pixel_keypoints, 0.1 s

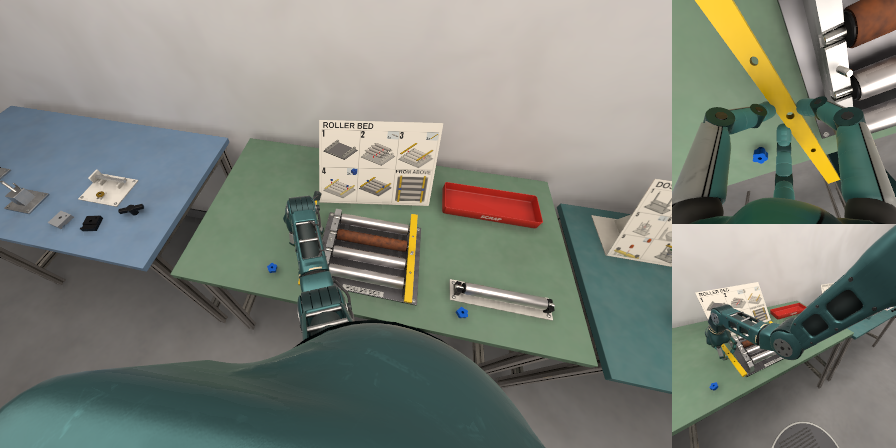R -98 44 918, 8 56 82, 44 72 -54, 25, tips 0 -19 151, 21 12 153, -16 9 150. Base. Camera 861, 0 -56 -83

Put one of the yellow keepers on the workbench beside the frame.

R455496523462521516465531525t500504498i489494495m506497497 B500500500
